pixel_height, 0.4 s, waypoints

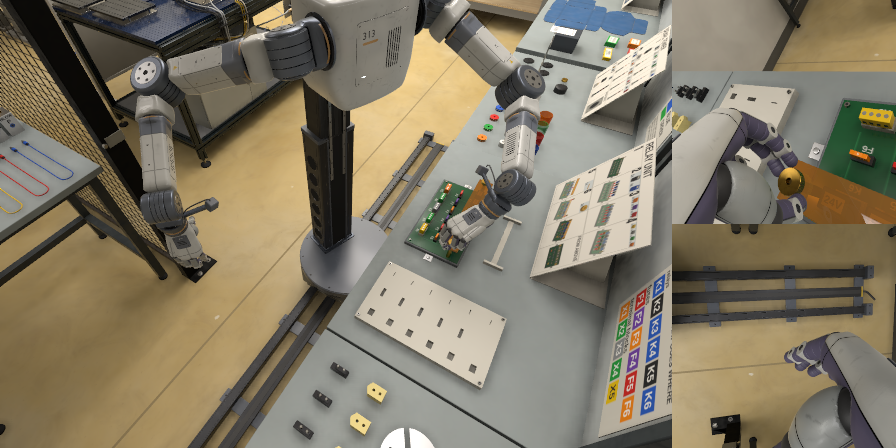R -401 809 605, -21 71 67, 21 71 -68, 96, tips 15 -12 123, 21 106 124, 4 106 125, -13 107 122, -28 104 102. L 314 826 601, 0 100 0, 95 0 30, 24, tips 15 -27 124, 24 -67 125, 6 -66 125, -10 -40 66, -21 -39 59. Base. Camera 910, -1 78 63, 100 2 0

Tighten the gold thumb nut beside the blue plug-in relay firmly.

Rt500500500 L453241085500500500479t502472490i498514496m499516494r500500497l500500497
